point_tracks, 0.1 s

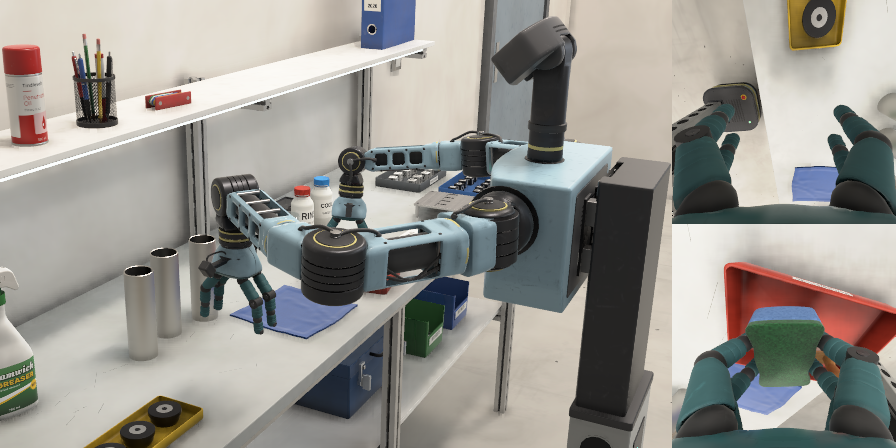R 23 65 2196, -9 98 17, 99 10 -3, 45, tips 18 -29 132, 19 32 131, -19 31 132, -19 -31 131. L -173 160 1599, -2 95 32, -84 -19 51, 103, tips 19 60 131, 19 -60 131, -19 -60 131, -19 60 131. Camera 839, 1 -95 -32
0: (349.1, 201.1, 2.176)
1: (331.1, 248.6, 2.197)
2: (357.6, 251.3, 2.195)
3: (0.018, -0.029, 0.132)
4: (0.019, 0.032, 0.131)
5: (-0.019, 0.031, 0.132)
6: (-0.019, -0.031, 0.131)
10: (235.5, 249.9, 1.560)
11: (209.9, 305.5, 1.630)
12: (264.9, 322.2, 1.567)
13: (0.019, 0.060, 0.131)
14: (0.019, -0.060, 0.131)
15: (-0.019, -0.060, 0.131)
16: (-0.019, 0.060, 0.131)

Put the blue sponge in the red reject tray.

0: (349.1, 213.7, 2.186)
1: (334.4, 261.2, 2.207)
2: (354.5, 263.2, 2.206)
3: (0.019, -0.025, 0.131)
4: (0.019, 0.026, 0.131)
5: (-0.019, 0.025, 0.131)
6: (-0.019, -0.025, 0.130)
10: (235.5, 249.9, 1.560)
11: (210.0, 305.5, 1.630)
12: (265.0, 322.2, 1.567)
15: (-0.019, -0.061, 0.131)
